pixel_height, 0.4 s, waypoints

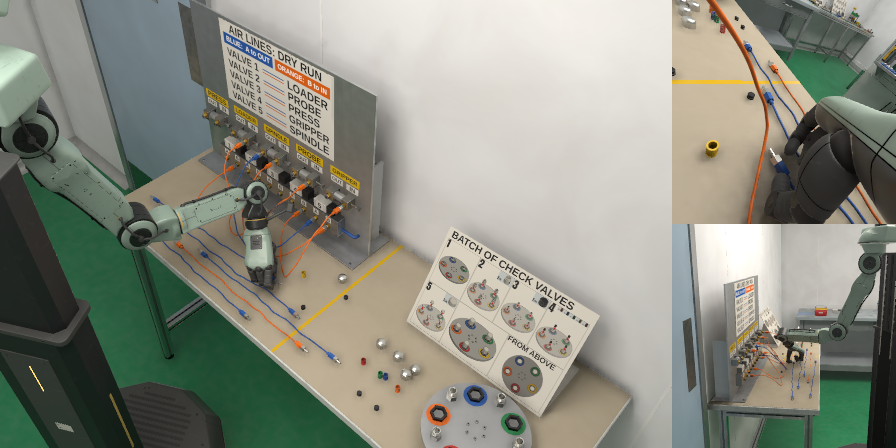R -182 1456 1258, 16 99 -1, -6 0 -100, 16, tips 22 32 129, 23 80 130, 8 53 89, -13 49 79. Base. Camera 1464, 0 70 71, 100 0 0

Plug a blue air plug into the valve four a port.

R272280000500500499499t500500500m500500500r500500499 B500500500
